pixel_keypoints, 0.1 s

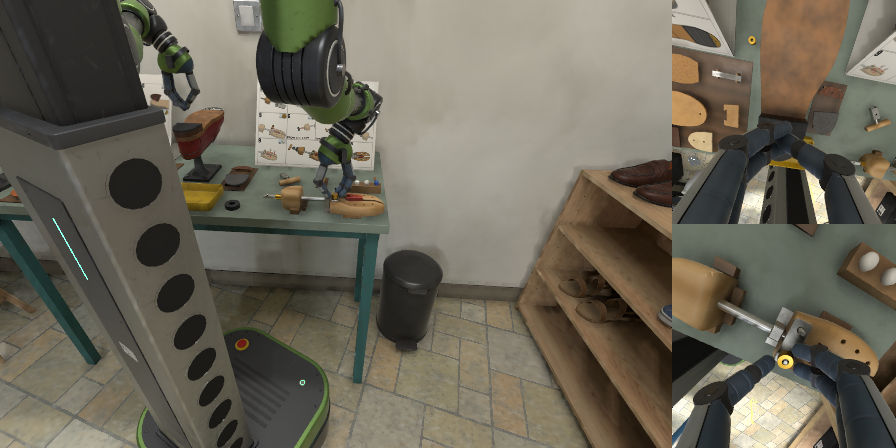R -4 -85 852, -2 83 56, 88 -25 41, 18, tips 0 -18 145, 12 17 147, -12 17 146. L -440 -348 929, -2 83 56, 100 0 3, 0, tips 0 0 142, 12 0 145, -12 -2 145. Base. Camera 1265, 2 -83 -56

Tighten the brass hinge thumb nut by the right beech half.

R498387500492452502503449498t500504500i500496500m500497500 L339253500355321500345321500t500481487i500517490m500516491 B500500500
